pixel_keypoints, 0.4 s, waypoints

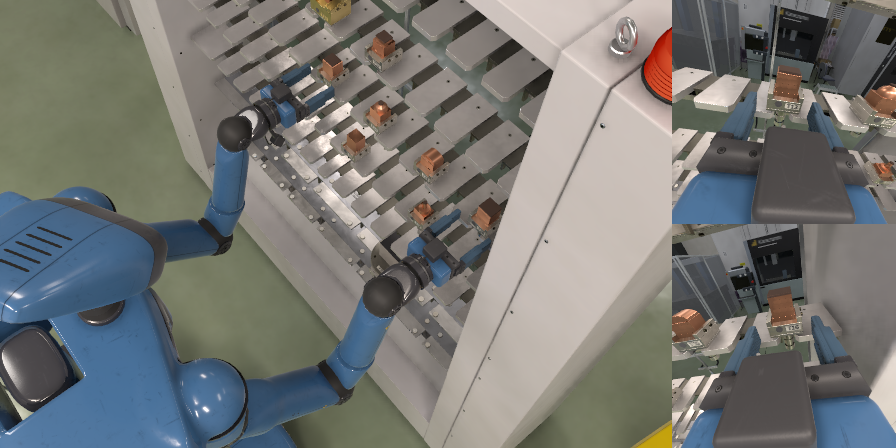R 261 14 1444, 78 -55 29, 62 67 -39, 74. L -42 -315 1636, 78 -55 29, 63 67 -39, 74. Base. Camera 2596, -2 -49 -87

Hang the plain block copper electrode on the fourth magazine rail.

R615530517 L463305514 B500500500
